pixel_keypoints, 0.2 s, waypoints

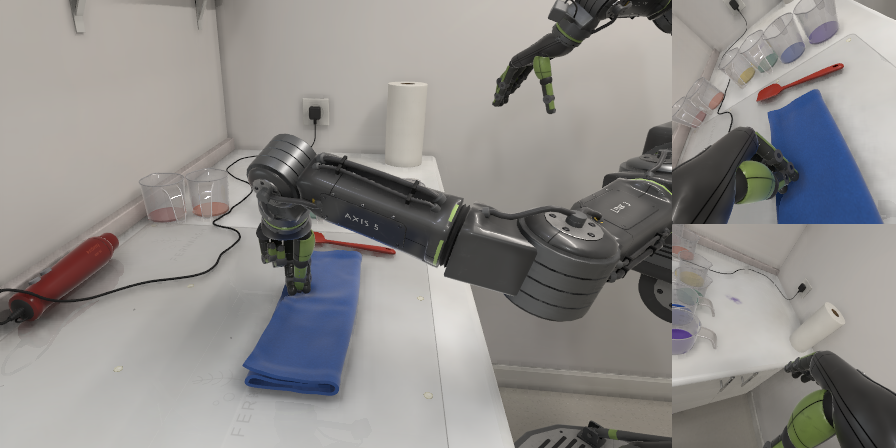R 381 -244 930, 0 92 40, -61 -32 72, 96, tips 15 -12 123, 21 106 124, 4 106 125, -13 107 122, -28 104 102. L -54 92 674, 2 95 32, 14 31 -94, 0, tips 15 -53 122, 25 -49 125, 4 -44 124, -10 -43 56, -22 -42 51. Camera 1281, 0 -92 -40

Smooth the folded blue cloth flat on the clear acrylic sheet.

R695225500 L459460490t501509502i499492501m502488502r500501503l501501503
